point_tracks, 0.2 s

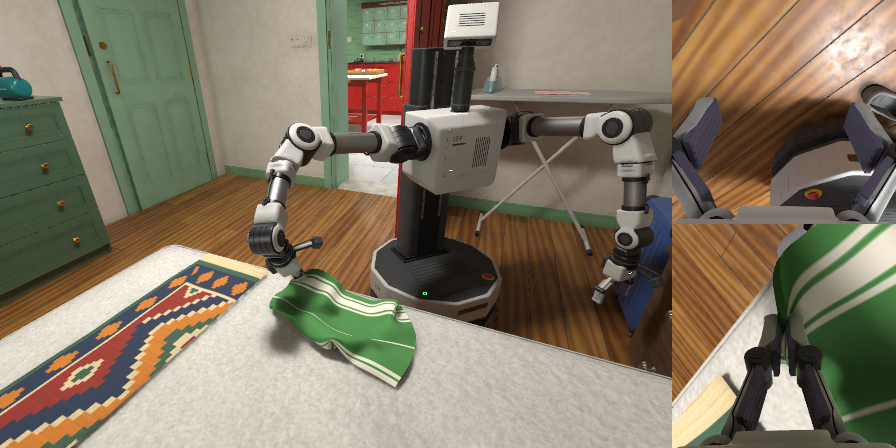R -98 143 964, 27 50 82, 35 75 -57, 4. L 856 231 1083, 3 89 45, -94 18 -28, 96. Camera 1122, -3 -89 -45
0: (282.7, 256.2, 0.865)
1: (298.5, 270.6, 0.970)
2: (301.0, 277.8, 0.957)
10: (621.1, 264.6, 1.029)
11: (594.6, 301.2, 1.066)
12: (621.2, 292.4, 1.099)

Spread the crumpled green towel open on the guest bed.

0: (280.6, 259.0, 0.880)
1: (299.0, 274.7, 0.981)
2: (301.4, 280.2, 0.969)
10: (621.1, 264.6, 1.029)
11: (594.6, 301.2, 1.066)
12: (621.2, 292.5, 1.099)
